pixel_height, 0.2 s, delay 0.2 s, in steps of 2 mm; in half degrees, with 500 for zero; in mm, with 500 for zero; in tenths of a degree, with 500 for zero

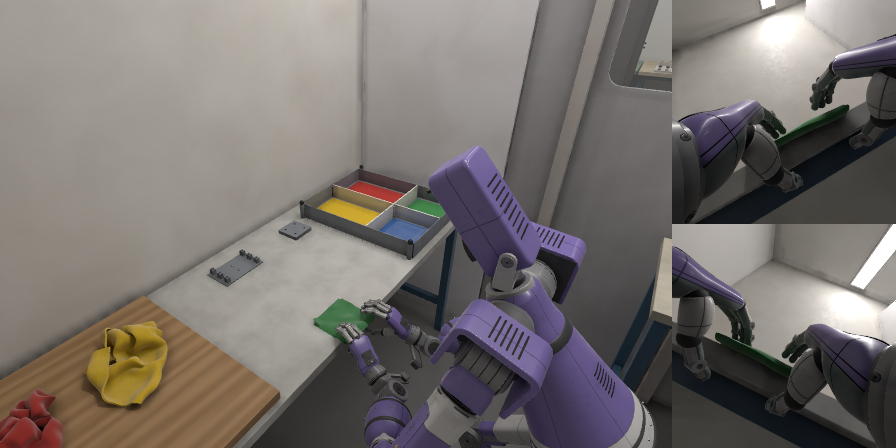R 76 965 976, -93 19 33, -17 -98 6, 69, tips 15 5 124, 21 89 125, 4 89 125, -13 89 121. L 15 970 904, -54 36 76, 21 93 -30, 70, tips 15 -4 124, 21 -89 125, 4 -89 125, -13 -90 122. Base. Camera 1760, -1 52 85, 100 2 0

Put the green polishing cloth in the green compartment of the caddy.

R366319398500500500495t500503500i500497500m500499500r500493500 L348337397500500500496t500498500i500502500m500501500r500507500 B500500500
